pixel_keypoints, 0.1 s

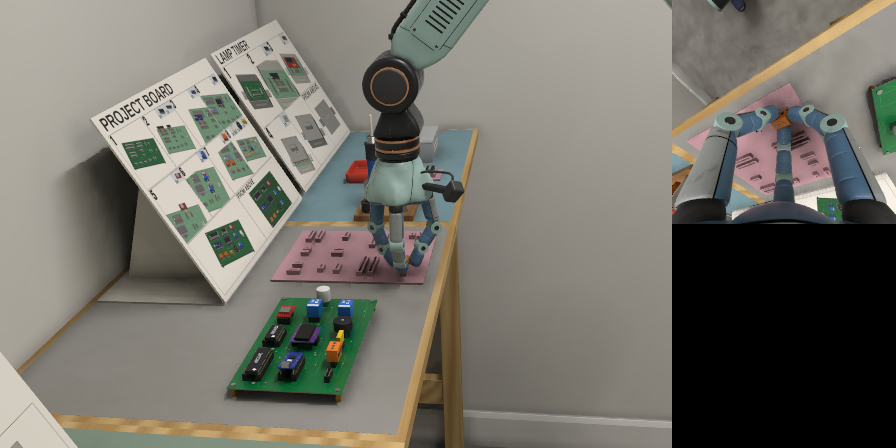R 94 49 1190, 8 93 36, -95 18 -25, 15, tips 0 -16 147, 11 7 147, -15 8 147. Camera 1354, -8 -93 -36

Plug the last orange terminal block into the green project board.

R561414496572534494558538497t500509496i491495494m511494494
